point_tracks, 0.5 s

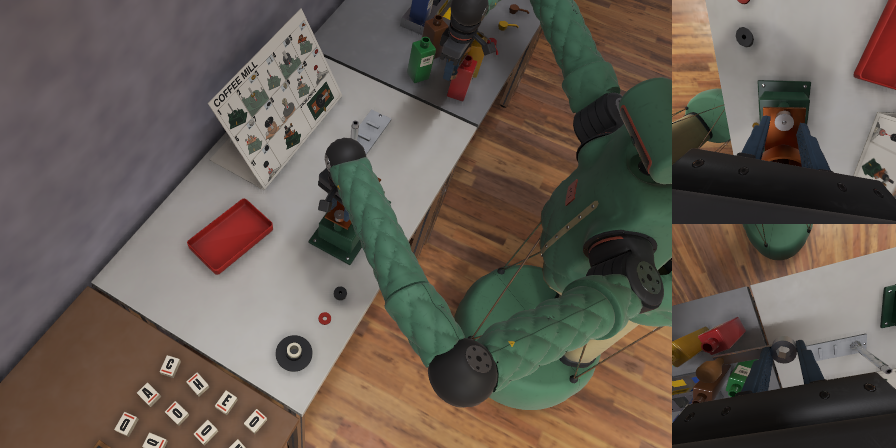R 308 -411 1586, -4 51 86, -51 73 -46, 34. L 10 -34 1439, -5 51 86, -74 -60 31, 38. Camera 1384, 4 -51 -86
0: (460.1, 34.4, 1.483)
1: (454.2, 63.4, 1.598)
2: (445.8, 75.7, 1.574)
10: (342.1, 181.0, 1.335)
11: (330.5, 202.1, 1.448)
12: (348.2, 216.2, 1.430)

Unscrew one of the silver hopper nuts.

0: (460.1, 34.4, 1.482)
1: (451.6, 67.1, 1.590)
2: (448.4, 71.7, 1.581)
10: (341.5, 184.0, 1.347)
11: (332.8, 203.0, 1.462)
12: (345.0, 220.6, 1.438)
